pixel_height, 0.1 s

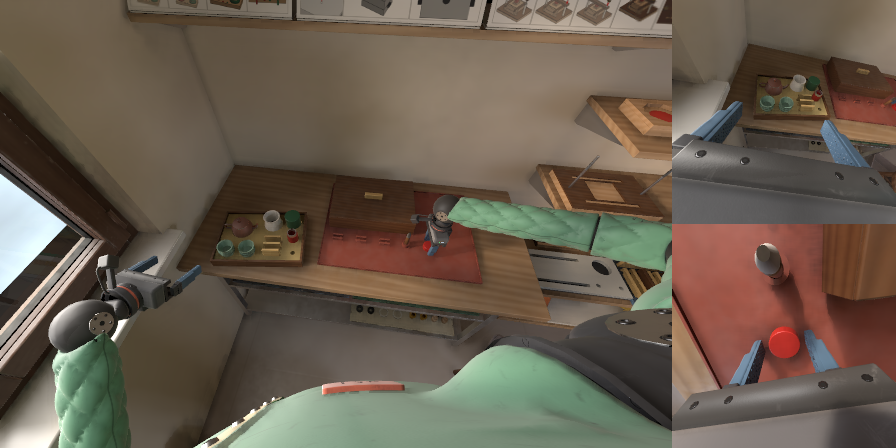R 348 845 551, -1 100 0, 2 0 100, 56. L -397 584 321, 19 50 84, 98 0 -22, 110. Base. Head -13 52. Camera 870, 0 79 61, 100 0 0

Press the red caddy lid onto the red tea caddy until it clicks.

R428245022500500500500 L173265287500500500500 B500500500 E501500
